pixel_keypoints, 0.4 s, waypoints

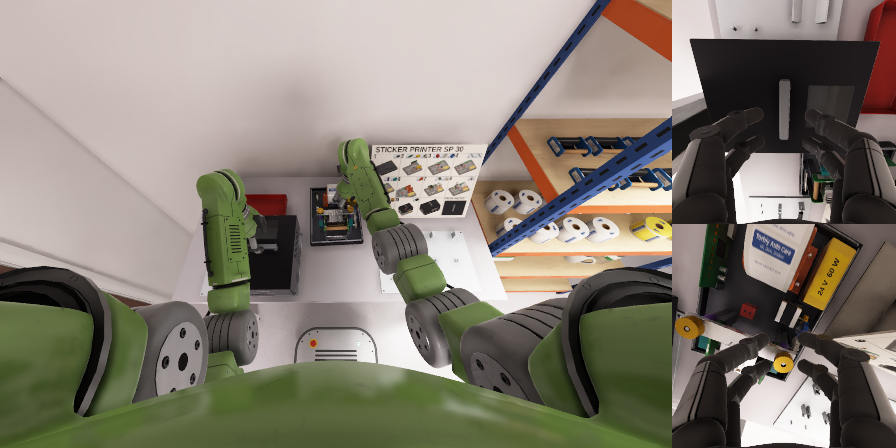R 49 -74 858, 0 50 87, 88 -41 24, 31, tips 18 -23 146, 18 24 146, -18 24 147, -18 -24 147. L -253 48 713, 0 50 87, 0 -87 50, 46, tips 18 31 147, 18 -31 146, -18 -31 147, -18 31 146. Base. Head 0 60. Camera 826, 0 -50 -87

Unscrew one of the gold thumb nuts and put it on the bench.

R516438501509470508520469494t500499500i500500500m500501500r500499500 L407492500422506503418537496t500500500i500499500m500499500r500500500 B500500500
